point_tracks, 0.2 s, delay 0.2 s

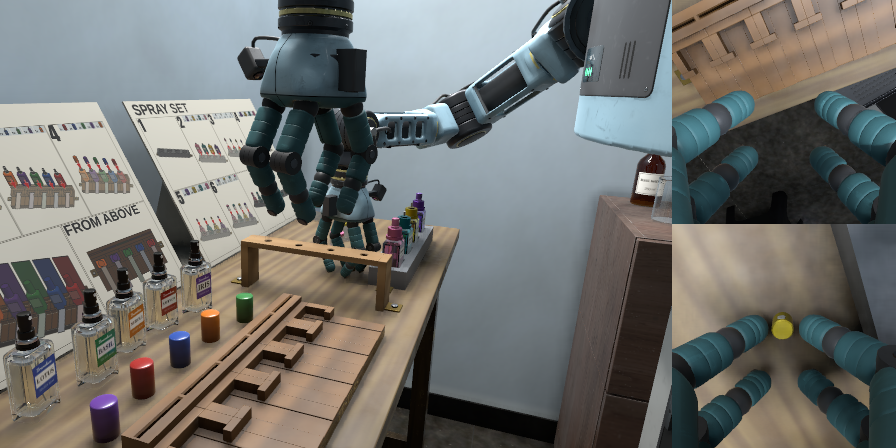R 16 67 829, -4 96 27, 74 21 -64, 16, tips 19 -16 131, 19 16 131, -19 16 131, -19 -16 131. L -22 -22 432, -4 96 27, 67 -17 72, 32, tips 19 24 131, 19 -24 131, -19 -24 131, -19 24 131. Base. Camera 301, 4 -96 -27
0: (347.5, 192.7, 0.797)
1: (336.4, 260.2, 0.841)
2: (352.7, 265.8, 0.817)
3: (0.019, -0.016, 0.131)
4: (0.019, 0.016, 0.131)
5: (-0.019, 0.016, 0.131)
6: (-0.019, -0.016, 0.131)
10: (313.9, 52.4, 0.400)
11: (330.5, 193.8, 0.451)
12: (287.8, 201.9, 0.413)
13: (0.019, 0.024, 0.131)
14: (0.019, -0.024, 0.131)
15: (-0.019, -0.024, 0.131)
16: (-0.019, 0.024, 0.131)
base: (0.000, 0.000, 0.000)

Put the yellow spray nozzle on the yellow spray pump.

0: (347.1, 193.1, 0.798)
1: (337.9, 261.2, 0.839)
2: (350.2, 265.4, 0.821)
3: (0.019, -0.011, 0.131)
4: (0.019, 0.011, 0.131)
5: (-0.019, 0.011, 0.131)
6: (-0.019, -0.011, 0.131)
10: (314.1, 52.5, 0.400)
11: (330.6, 193.9, 0.451)
12: (288.1, 202.1, 0.413)
15: (-0.019, -0.023, 0.131)
